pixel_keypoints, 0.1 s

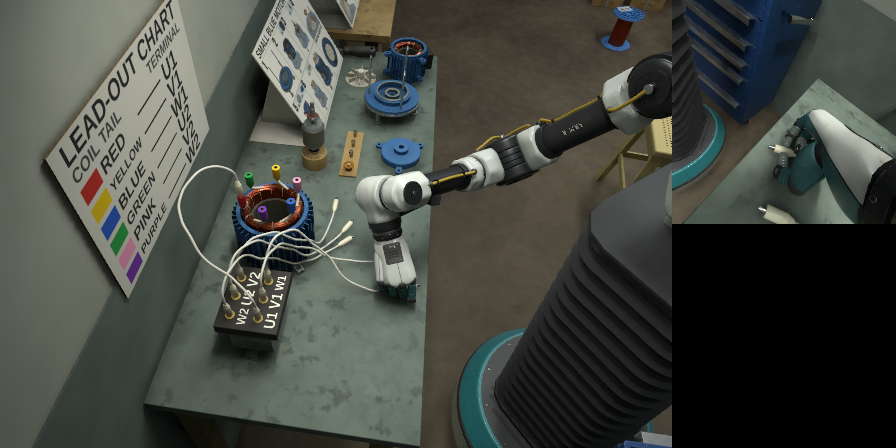R 150 140 1075, 21 64 74, 11 74 -67, 1, tips 18 34 106, 18 56 108, 6 44 66, -10 42 59, -21 41 53. Base. Camera 911, 0 -64 -77

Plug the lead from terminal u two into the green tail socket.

R564548501569594499571603503t499502498i500497499m500500500r500500500l500501499 B500500500
